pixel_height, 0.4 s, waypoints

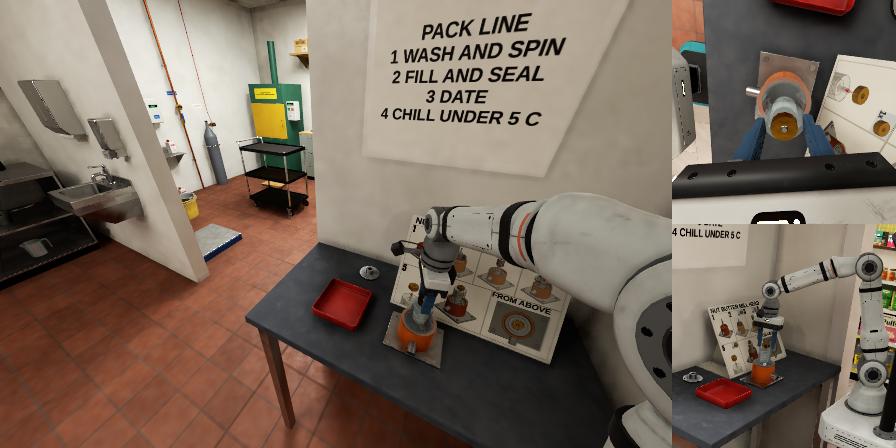R 223 453 389, 0 100 0, 21 0 98, 45. Base. Camera 609, 0 51 86, 100 0 0

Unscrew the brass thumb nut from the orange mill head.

R423299156500612500500 B500500500
